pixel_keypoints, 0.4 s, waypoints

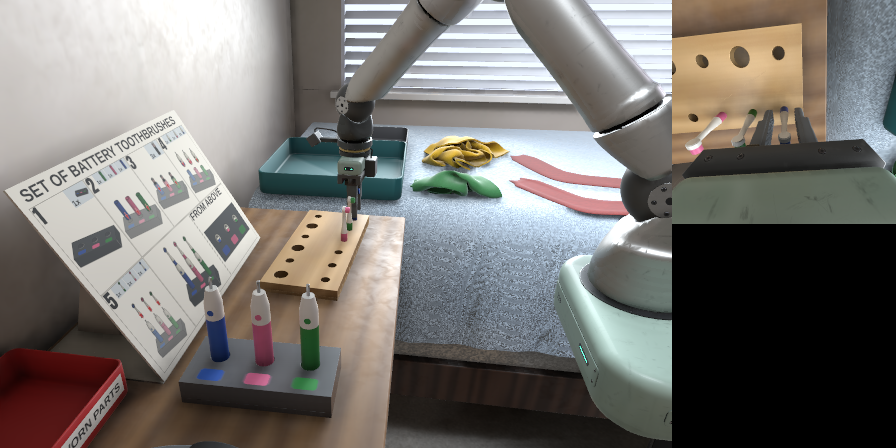R 39 -34 1051, 1 90 43, 23 -42 88, 30. Base. Camera 467, -1 -90 -43

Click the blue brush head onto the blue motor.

R519400503 B500500500
